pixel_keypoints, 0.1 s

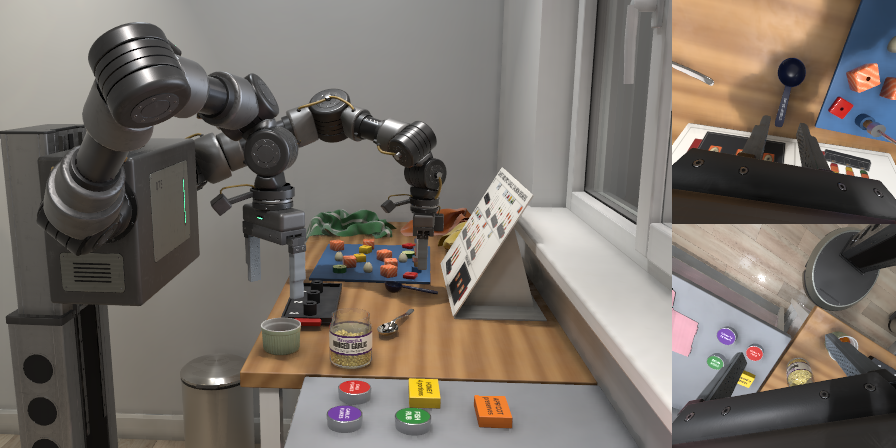R -98 92 1133, 0 98 21, -62 -16 76, 110. L 201 88 1652, 0 98 21, 13 -21 97, 38. Base. Camera 511, 0 -98 -21

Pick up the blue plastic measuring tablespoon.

R436474500 L588492500587562500587573500 B500500500
